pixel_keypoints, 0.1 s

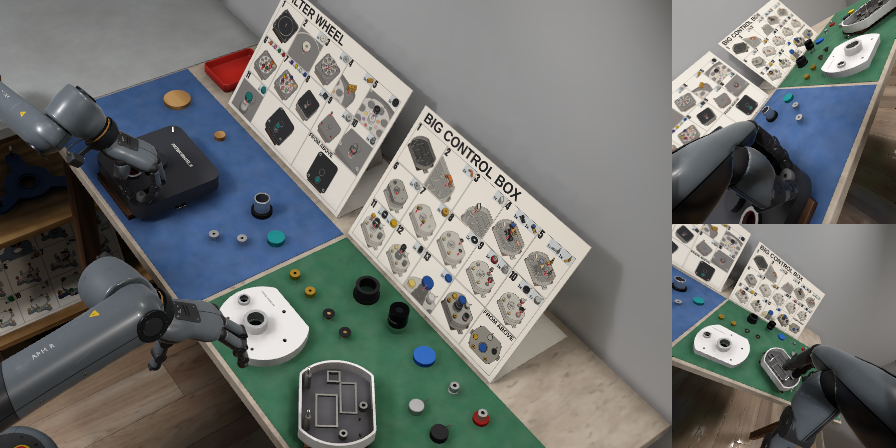R -203 187 1349, -8 70 71, 93 -20 30, 96, tips 17 -13 122, 29 106 123, 6 107 125, -18 107 121. L -374 -58 1775, -9 69 71, -99 3 -15, 12, tips 17 -32 124, 25 -62 124, 6 -59 124, -13 -41 58. Base. Camera 2180, 8 -70 -71

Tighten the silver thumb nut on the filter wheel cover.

R358612500 L300382500299451502309455498t501489497i499506498m500504498r500500499 B500500500
